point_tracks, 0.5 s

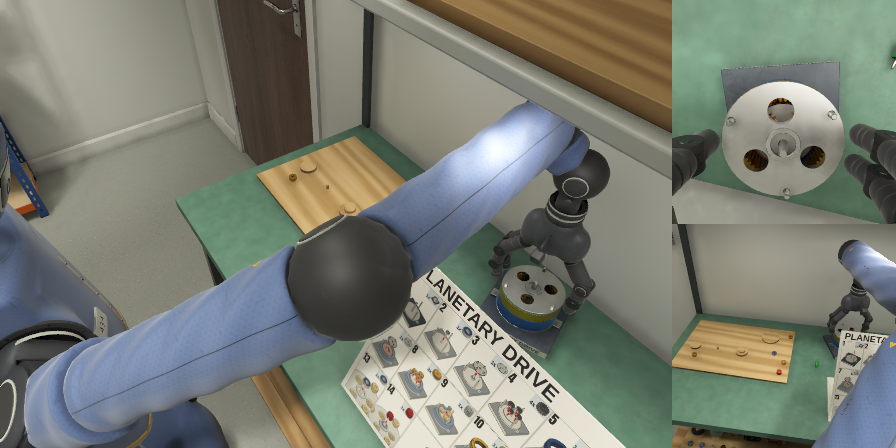R 371 111 934, 2 71 71, -71 -48 51, 117, tips 0 -70 177, 15 69 178, -15 69 178. Base. Camera 844, -2 -71 -71
0: (552.5, 238.8, 0.849)
1: (569.1, 303.6, 0.899)
2: (501.8, 263.6, 0.968)
3: (0.000, -0.070, 0.177)
4: (0.015, 0.069, 0.178)
5: (-0.015, 0.069, 0.178)
base: (0.000, 0.000, 0.000)

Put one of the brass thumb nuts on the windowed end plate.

0: (558.2, 224.8, 0.825)
1: (575.1, 292.3, 0.875)
2: (505.5, 251.9, 0.944)
3: (0.000, -0.071, 0.177)
4: (0.015, 0.070, 0.178)
